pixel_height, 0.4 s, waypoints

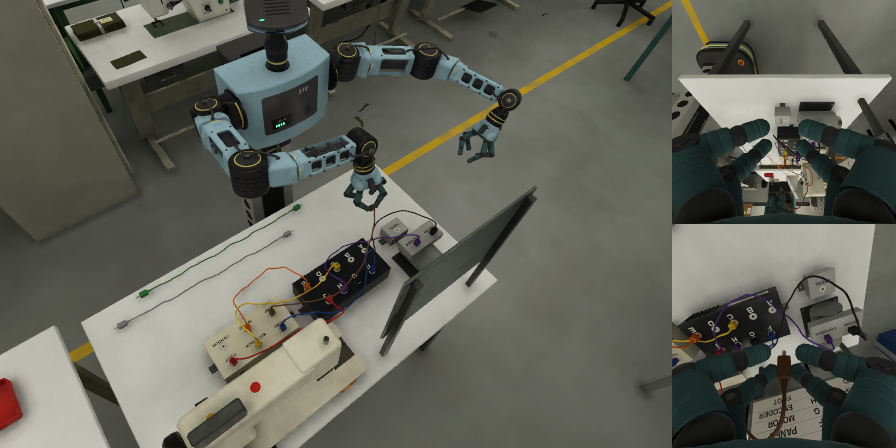R 156 1006 755, 20 97 -14, 92 -14 37, 20, tips 19 -19 109, 19 18 108, -19 13 129, -19 -13 129. L 520 1052 1007, -39 87 -31, 61 -1 -79, 24, tips 19 20 109, 19 -20 109, -19 -21 131, -19 21 131. Base. Camera 1306, 5 83 56, 100 -6 0

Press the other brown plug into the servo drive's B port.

R380221308469486497501t500500500i500500501m500484493r500516493 L467155253500500500499i500500500m500500499r500500500 B500500500
